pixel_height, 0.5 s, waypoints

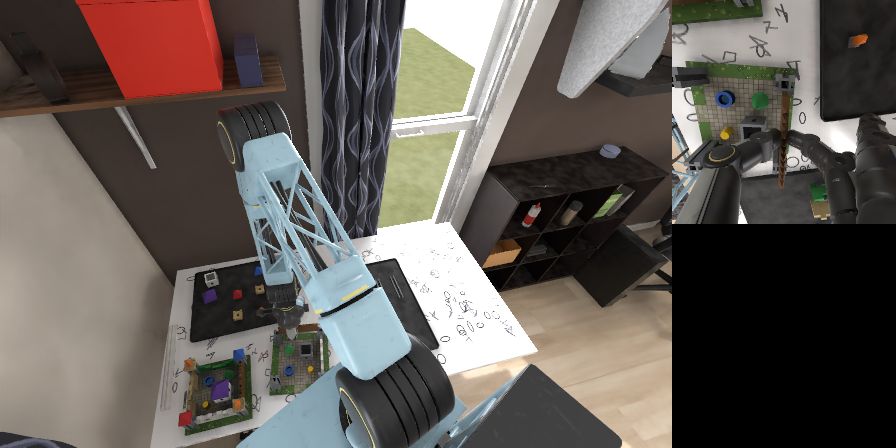R -151 1039 495, 2 100 5, -8 -5 100, 2, tips 0 -14 175, 30 105 172, 0 11 177, -30 95 176. Base. Camera 1167, 0 72 69, 100 0 0

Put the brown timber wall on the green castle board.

R293326124500501500498t500514494i500503498m500478489r500500500 B501500500
